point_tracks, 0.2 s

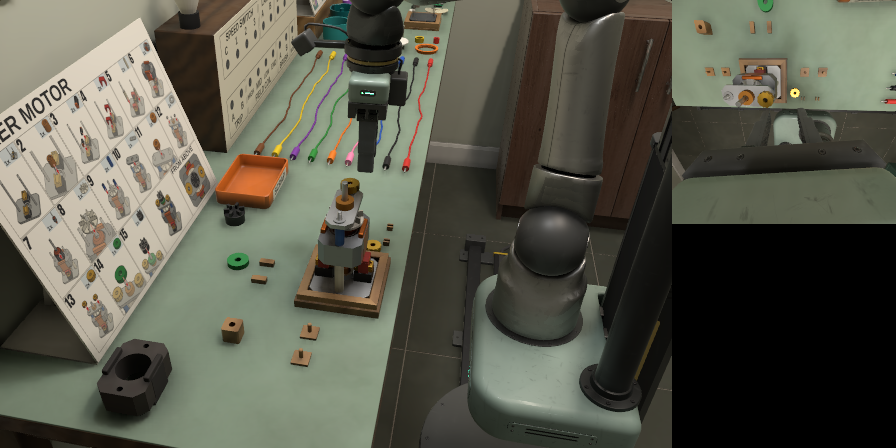R 42 -92 852, -2 85 52, 12 -52 85, 38. Camera 597, 0 -81 -58
0: (371.1, 66.1, 0.789)
1: (364.4, 163.6, 0.827)
2: (367.9, 145.2, 0.876)

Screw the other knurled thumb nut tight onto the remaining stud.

0: (375.6, 73.3, 0.802)
1: (377.6, 169.1, 0.840)
2: (362.0, 151.4, 0.886)
